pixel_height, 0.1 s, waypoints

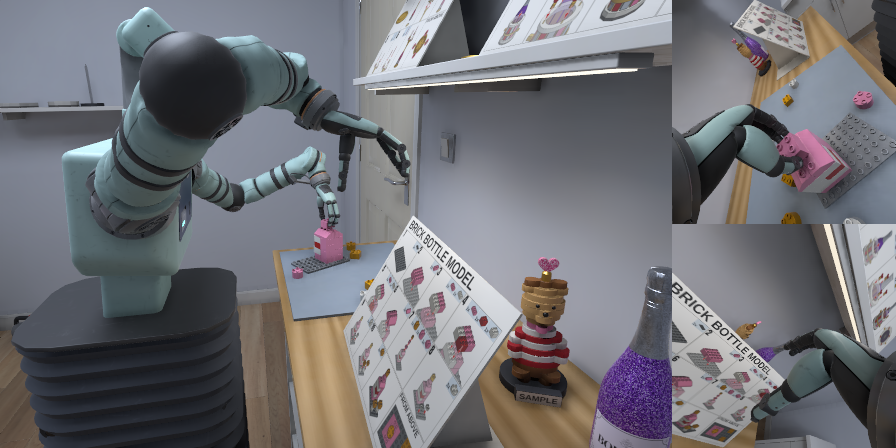R 54 120 643, 21 95 -23, 97 -23 -7, 81, tips 13 -10 103, 18 89 104, 3 89 105. L -33 366 1239, -1 100 -1, -58 1 82, 27, tips 13 -19 104, 17 -59 105, 3 -59 105. Base. Camera 504, 0 29 96, 100 2 0

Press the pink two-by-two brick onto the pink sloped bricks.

R371177383500500500500t500500500 L326222133500500500485t500493499i500504499m500503499 B500500500
